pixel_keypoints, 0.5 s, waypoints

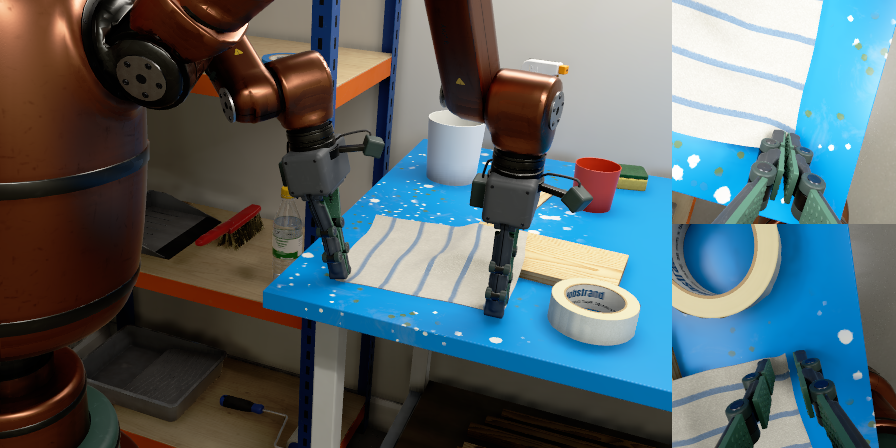R 217 96 1031, -4 90 44, -35 40 -85, 25. L 4 58 1103, 19 91 36, -35 41 -84, 1. Camera 522, 5 -91 -41

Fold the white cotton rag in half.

R672495504 L485447501499567503503559500
